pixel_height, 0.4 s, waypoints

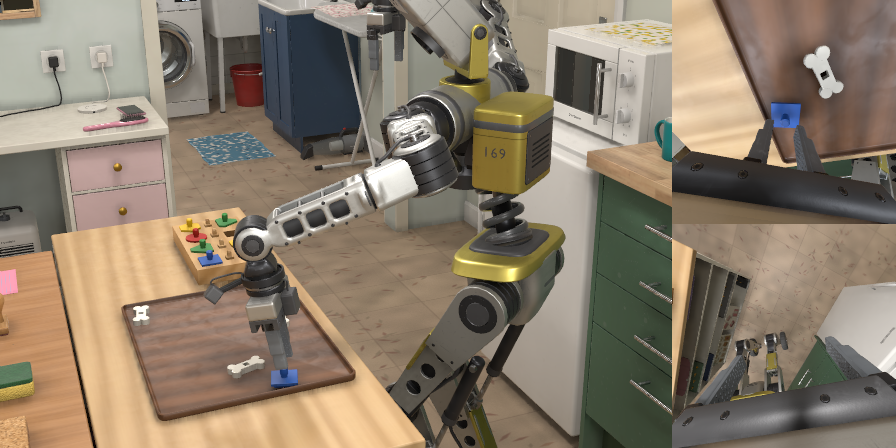R 111 454 2270, 0 100 0, 54 0 84, 110. L -108 746 1339, 17 99 -3, 14 0 99, 29. Base. Camera 800, -1 36 93, 100 3 0

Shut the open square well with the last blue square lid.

R386060346 L282366033500500500500
